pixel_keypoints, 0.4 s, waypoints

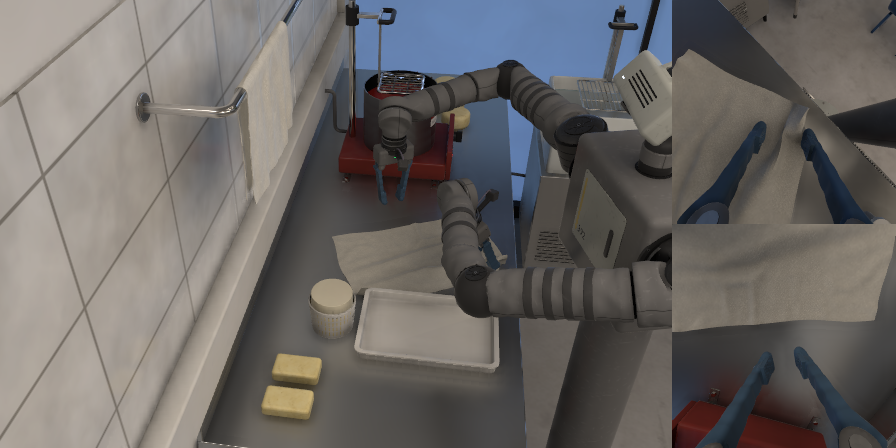R 152 -76 1918, 1 80 60, -94 22 -27, 32. L 376 86 1781, 40 59 71, 49 51 -70, 56. Camera 1168, -2 -80 -60

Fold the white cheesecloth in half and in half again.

R556401500 L634512501658567499636540503
